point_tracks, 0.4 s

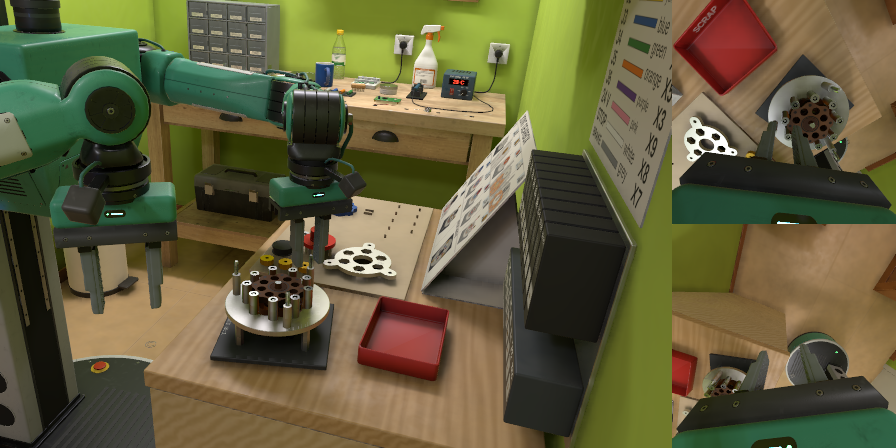R -222 78 583, -6 91 41, -96 6 -28, 46. L -41 47 819, -6 91 41, -89 13 -43, 24. Camera 503, 6 -91 -41
0: (114.3, 190.4, 0.535)
1: (158.6, 293.1, 0.593)
2: (92.4, 299.2, 0.574)
10: (311.0, 178.8, 0.770)
11: (293.7, 257.0, 0.809)
12: (320.4, 252.5, 0.828)

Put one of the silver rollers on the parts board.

0: (114.2, 190.4, 0.535)
1: (158.5, 293.1, 0.593)
2: (92.3, 299.3, 0.574)
10: (310.7, 185.4, 0.772)
11: (293.4, 263.0, 0.812)
12: (320.1, 258.4, 0.831)
